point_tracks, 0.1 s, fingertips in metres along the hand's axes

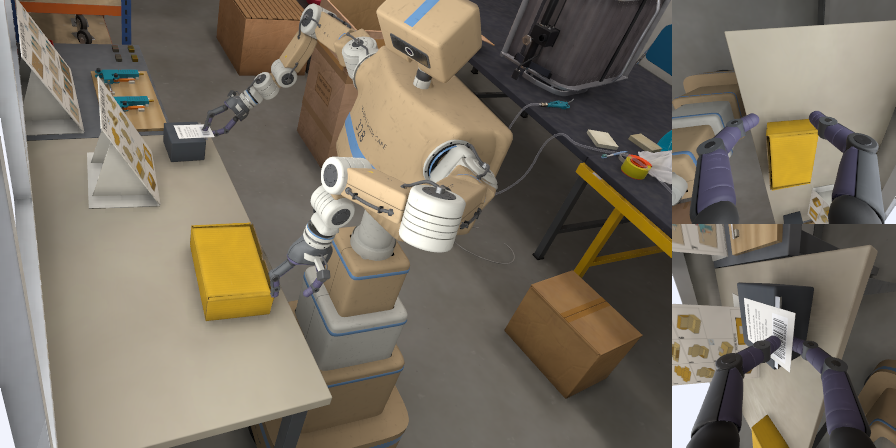R -414 -308 1933, -81 59 9, 44 48 76, 7, tips 0 -12 146, 0 11 147. L -93 142 1249, -37 75 55, -86 -5 -51, 59, tips 0 38 146, 0 -38 147. Base. Camera 1942, 21 -75 -62
0: (237.2, 106.5, 1.922)
1: (205.7, 126.2, 1.923)
2: (210.6, 131.1, 1.943)
3 thumb: (0.000, -0.012, 0.146)
4 index: (0.000, 0.011, 0.147)
10: (310.7, 248.9, 1.183)
11: (273.9, 290.4, 1.229)
12: (307.5, 290.2, 1.269)
13 thumb: (0.000, 0.038, 0.146)
14 index: (0.000, -0.038, 0.147)
base: (0.000, 0.000, 0.000)

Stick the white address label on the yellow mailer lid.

0: (237.1, 106.5, 1.922)
1: (206.3, 126.8, 1.925)
2: (209.9, 130.5, 1.941)
3 thumb: (0.000, -0.008, 0.146)
4 index: (0.000, 0.006, 0.147)
10: (310.7, 248.9, 1.183)
11: (273.9, 290.4, 1.229)
12: (307.6, 290.2, 1.269)
